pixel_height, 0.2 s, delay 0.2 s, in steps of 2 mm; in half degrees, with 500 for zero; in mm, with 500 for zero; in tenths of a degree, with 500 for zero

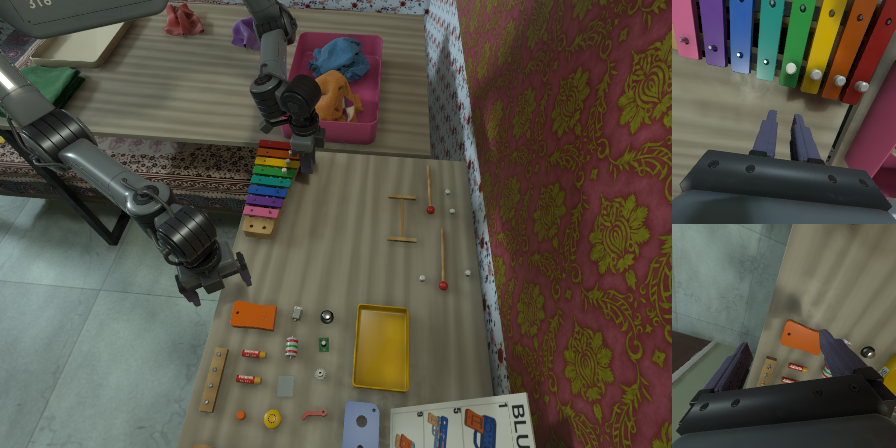R -233 712 315, 0 100 0, 91 0 41, 94. L -73 733 664, 1 100 0, 16 0 99, 22. Base. Camera 1618, 0 84 55, 100 0 0

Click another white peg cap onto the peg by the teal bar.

R221287453 L342166440500500497500 B500500500
